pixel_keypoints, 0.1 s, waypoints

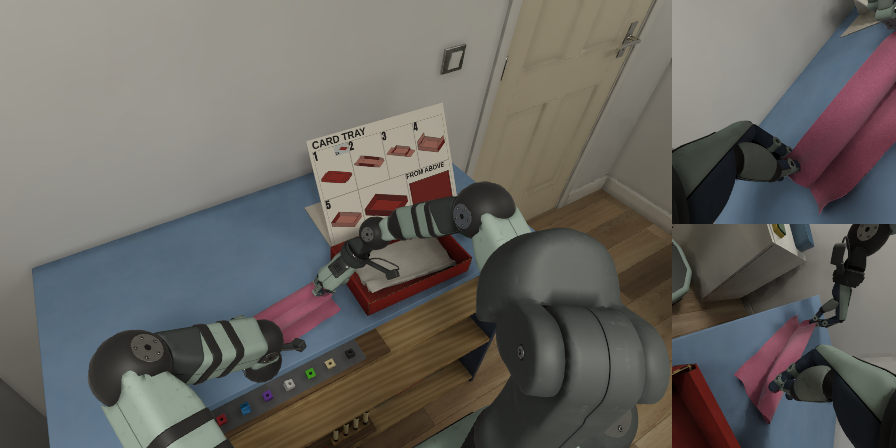R -11 155 1047, -13 46 88, -81 46 -36, 0, tips 8 47 101, 17 37 103, 4 59 105, -11 46 102. L -198 249 959, -16 52 84, 54 76 -37, 0, tips 13 -34 105, 19 -43 106, 3 -39 106, -11 -39 102. Base. Camera 911, 0 -71 -71

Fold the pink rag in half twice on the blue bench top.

R505581512501604511494611511t505500500i500499500m500501500r500501500 L411659507413688508409676507t500483494i497512495m501505497r500500500 B501500500
